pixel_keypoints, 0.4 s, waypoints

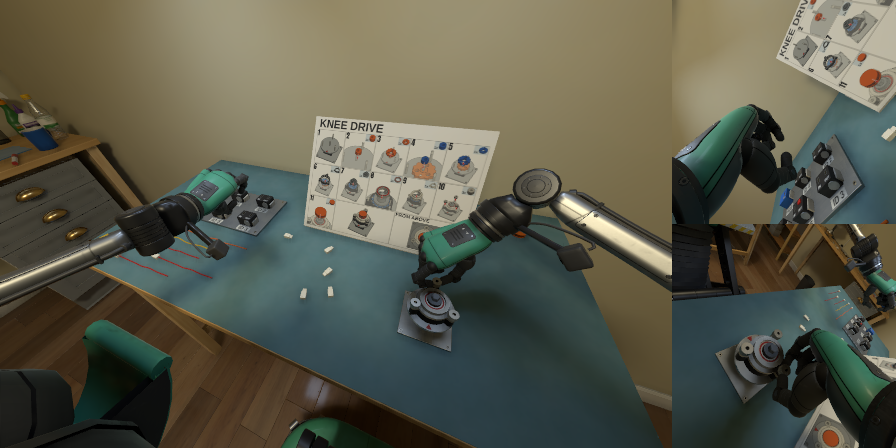R 188 116 432, 2 74 67, -99 10 -8, 4, tips 18 33 106, 19 59 108, 7 45 63, -10 43 56, -22 42 51. L -239 -65 549, -5 4 100, -49 87 -6, 9, tips 18 -30 107, 18 -64 108, 6 -44 74, -10 -40 66, -22 -39 59. Base. Head 22 36. Camera 452, -5 -74 -68

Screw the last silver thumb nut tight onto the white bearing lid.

R616527511600589508591591509t500504498i501494497m500500500r500500500l500500500 L378444500400464500404453500t501500500i500500500m500500500r500500500l500500500 B500500500
